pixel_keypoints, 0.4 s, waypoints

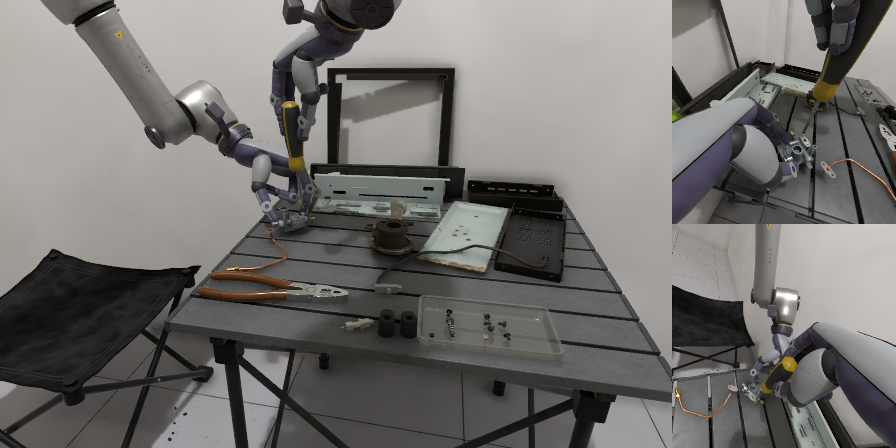R -59 -140 671, -7 89 44, -58 -40 71, 13, tips 14 36 136, 24 69 138, 6 63 137, -11 28 71. L -80 -16 770, 19 95 -23, -95 13 -28, 30, tips 18 -29 136, 24 -73 137, 5 -78 137, -11 -28 70. Camera 320, -1 -91 -40

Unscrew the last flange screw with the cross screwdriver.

R462214493461349502455343489t503523492i499480492m500498499r500500500 L440392500441491503461488497t493481495i501504499m499515494r500500500
